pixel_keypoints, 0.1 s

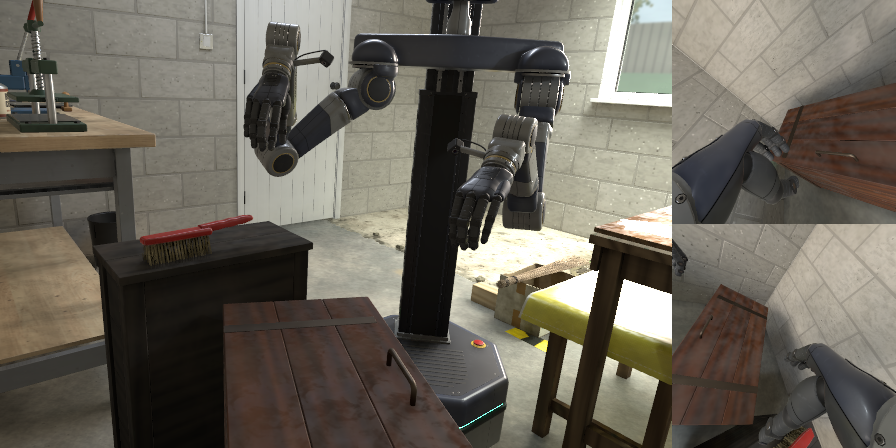R -124 -171 1021, -5 96 28, -13 27 -95, 96, tips 15 -12 123, 21 106 124, 4 106 125, -13 107 122, -28 104 102. L 225 29 864, -15 98 9, 59 2 81, 38, tips 15 -21 124, 21 -73 125, 4 -76 125, -12 -74 122, -28 -76 109. Camera 505, 5 -96 -27

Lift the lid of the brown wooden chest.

R440285500446371500432380500 L625450514617551501604549517t501490498i500506499m500504500r500501500l500502500
